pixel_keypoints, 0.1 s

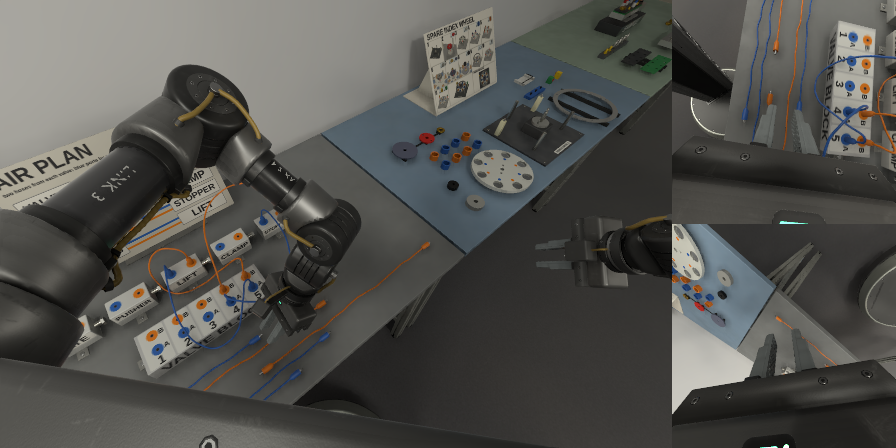R 399 61 582, -22 15 96, -7 98 -17, 22. L -133 215 616, -46 74 49, -56 -67 49, 22. Base. Camera 752, 0 -59 -81

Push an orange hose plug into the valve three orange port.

R775539499 L473621589440666551450691554 B500500500
